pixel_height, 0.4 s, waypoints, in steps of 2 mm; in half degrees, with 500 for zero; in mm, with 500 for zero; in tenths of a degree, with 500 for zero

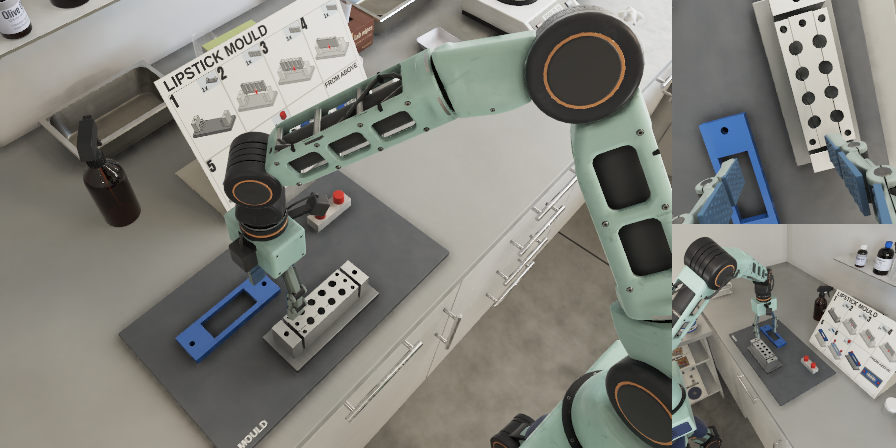R -92 770 426, 0 100 -1, 72 0 -70, 76. Base. Camera 1785, 0 81 58, 100 0 0

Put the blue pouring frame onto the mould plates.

R236288505501500500500 B500500500
